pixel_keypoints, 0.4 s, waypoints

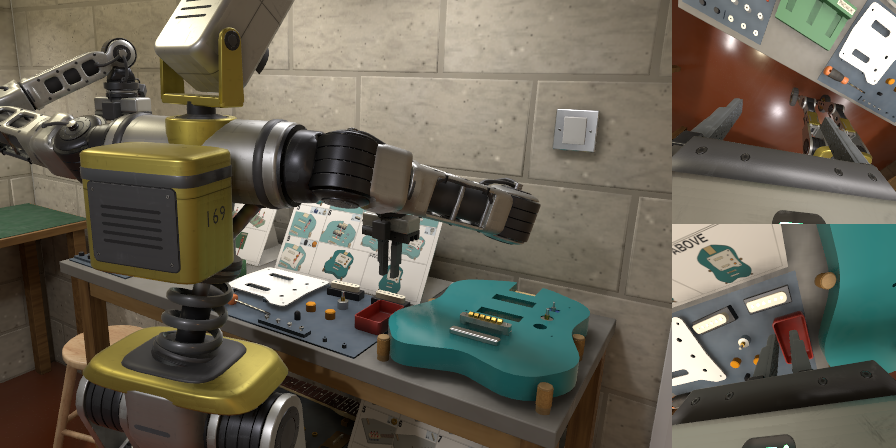R 111 97 1198, -1 96 26, 78 17 -60, 17. L -450 -149 1236, -1 97 26, 93 10 -34, 110. Base. Camera 503, 1 -97 -26

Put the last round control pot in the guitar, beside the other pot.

R513489529503566530520572527 L287311500 B500500500
